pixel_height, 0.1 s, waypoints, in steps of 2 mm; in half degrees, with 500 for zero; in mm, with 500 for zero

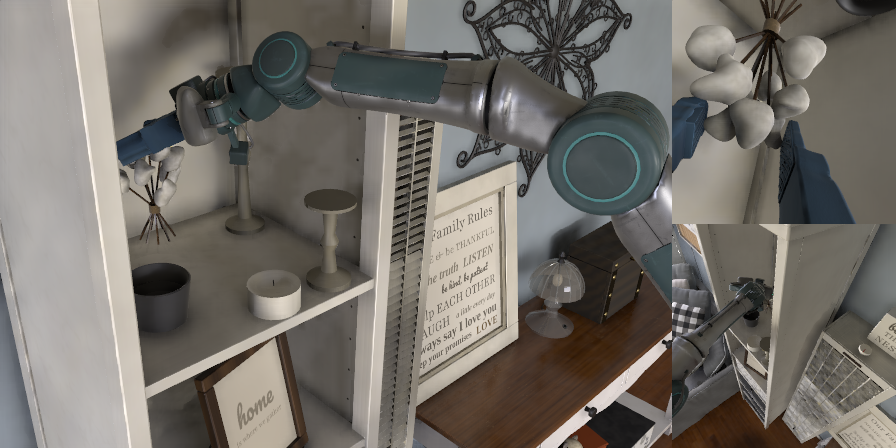R -266 335 878, -88 47 10, -14 -6 -99, 72. Camera 1960, 1 44 90, 100 -3 0

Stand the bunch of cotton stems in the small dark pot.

R122156818500486500478
